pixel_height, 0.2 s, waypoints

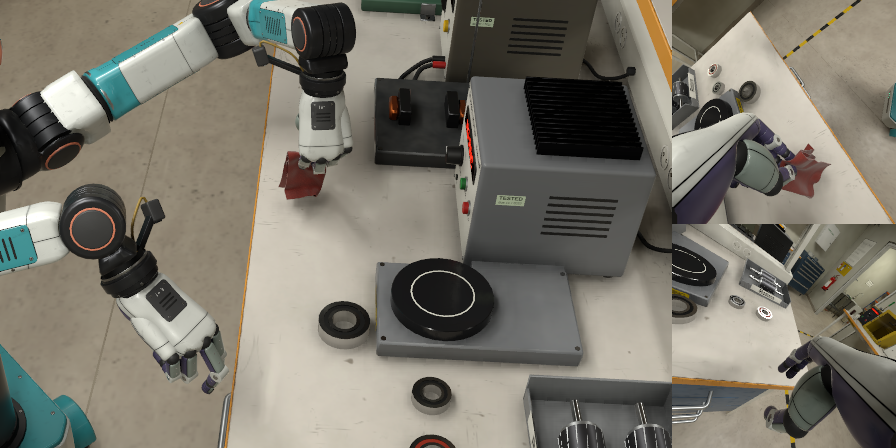R -122 954 804, 1 100 1, 86 -1 -52, 50, tips 15 15 122, 24 80 123, 6 80 123, -9 31 78, -18 32 70. L 12 968 1225, -4 90 44, -11 -44 89, 0, tips 16 -39 122, 24 -51 120, 5 -49 123, -8 -29 64, -17 -31 57. Camera 1075, 4 67 75, 100 -5 0

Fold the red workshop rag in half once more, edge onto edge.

R188366121500500500501t500500500i500500500m500499500r500500499l500500501 L293161107499468501500t502477490i496511495m500511494r500501499l501500502
